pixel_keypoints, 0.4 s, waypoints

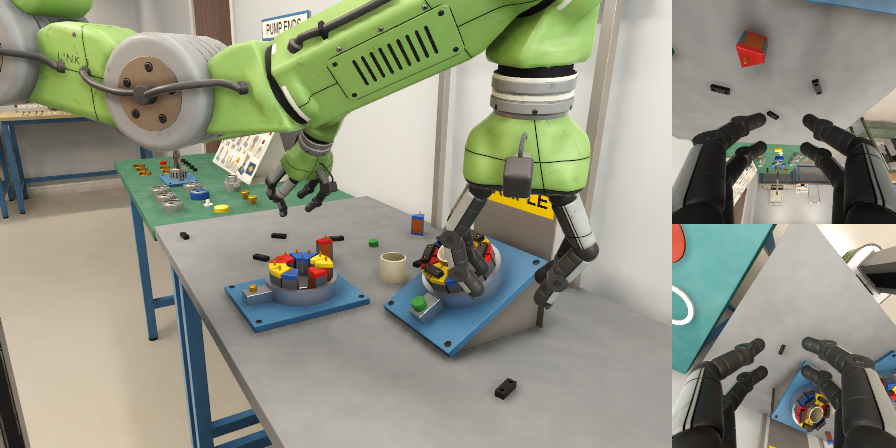R 156 47 451, 5 90 43, -93 -11 34, 40, tips 18 -28 146, 18 28 147, -18 28 146, -18 -28 147. L -85 -44 1000, -31 63 71, -84 17 -52, 40, tips 19 28 147, 18 -28 146, -18 -28 146, -18 28 146. Base. Camera 1263, -1 -95 -31

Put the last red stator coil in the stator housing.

R682379501706581499631565502t500500500i500500500m500500500r500500500 L471399501442468502466462499t499500500i500500500m500501500r500499500 B544458500
